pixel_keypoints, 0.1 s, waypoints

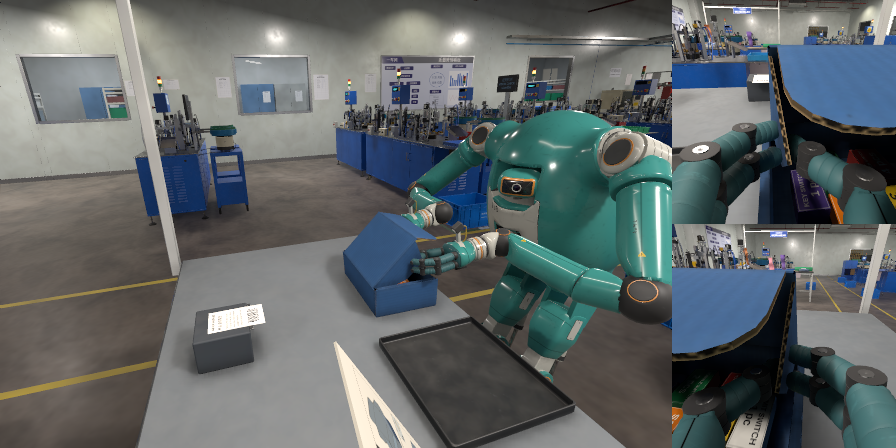R 134 31 1064, -90 29 -34, -43 -35 83, 0, tips 0 -7 145, 12 10 147, -12 9 146. L 197 98 868, -97 22 -13, -19 -27 94, 0, tips 0 7 145, 12 -11 147, -12 -8 146. Base. Camera 1304, -3 -94 -33

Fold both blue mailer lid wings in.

R575501502545521503541517503t500507497i500489495m500499500 L622544502576559502580564502t500492496i500509497m500504498 B500500500
